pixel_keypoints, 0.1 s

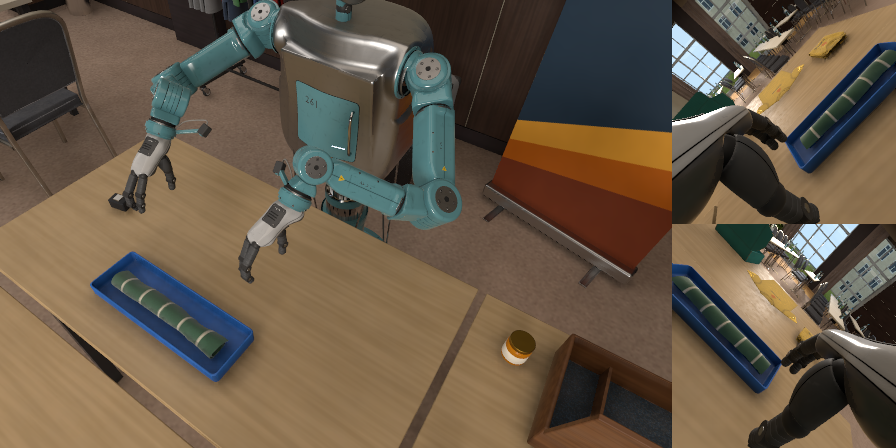R -412 -65 979, -11 75 65, -44 55 -71, 84, tips 15 -3 124, 21 96 126, 4 96 126. L -144 76 865, -12 75 65, 62 -46 64, 84, tips 15 3 124, 22 -96 125, 4 -96 125. Base. Camera 1691, 4 -67 -74

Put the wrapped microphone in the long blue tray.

done
